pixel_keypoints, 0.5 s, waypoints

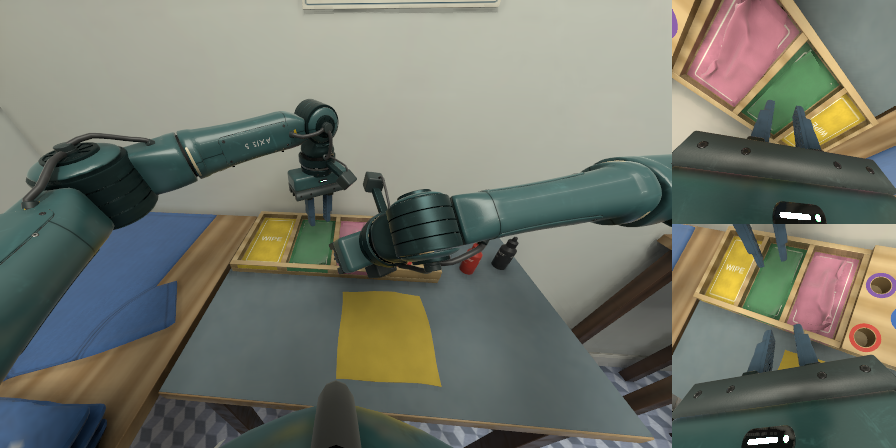R 23 55 417, -31 24 92, 89 -28 37, 28. L -38 -15 516, -2 77 64, -89 28 -37, 27. Base. Head 0 37. Camera 396, 0 -80 -60

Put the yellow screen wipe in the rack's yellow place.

R612532490543580407553553451 L483451327476540330490520370
